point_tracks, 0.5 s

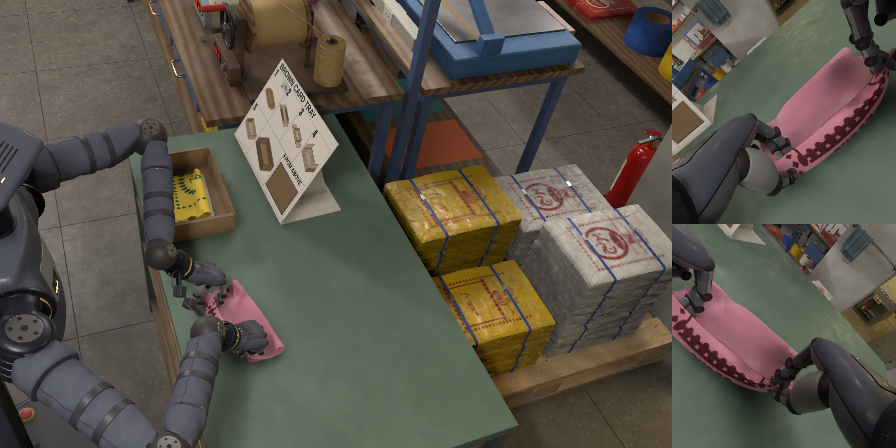R -213 299 1623, -9 66 74, 75 -44 49, 0, tips 15 36 125, 25 49 125, 8 52 125, -10 43 56, -22 42 51. L -314 196 1739, -7 71 70, -93 22 -31, 14, tips 15 -30 125, 24 -60 126, 7 -58 125, -10 -40 66, -21 -39 60. Base. Camera 2270, 11 -69 -72
0: (244.5, 321.3, 1.534)
1: (241.4, 351.9, 1.618)
2: (248.4, 347.4, 1.628)
3: (0.015, 0.036, 0.125)
4: (0.025, 0.049, 0.125)
5: (0.008, 0.052, 0.125)
6: (-0.010, 0.043, 0.056)
7: (-0.022, 0.042, 0.051)
10: (208.0, 269.1, 1.656)
11: (204.2, 302.4, 1.734)
12: (217.4, 299.0, 1.745)
13: (0.015, -0.030, 0.125)
14: (0.024, -0.060, 0.126)
15: (0.007, -0.058, 0.125)
16: (-0.010, -0.040, 0.066)
17: (-0.021, -0.039, 0.060)
base: (0.000, 0.000, 0.000)

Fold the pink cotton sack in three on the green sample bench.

0: (244.8, 321.4, 1.534)
1: (241.6, 351.9, 1.619)
2: (248.6, 347.4, 1.628)
3: (0.018, 0.062, 0.114)
4: (0.020, 0.037, 0.120)
5: (0.005, 0.042, 0.119)
6: (-0.011, 0.043, 0.056)
10: (207.3, 270.4, 1.659)
11: (205.9, 302.8, 1.739)
12: (213.6, 300.9, 1.746)
13: (0.015, -0.033, 0.124)
14: (0.024, -0.050, 0.125)
15: (0.007, -0.055, 0.125)
16: (-0.010, -0.041, 0.066)
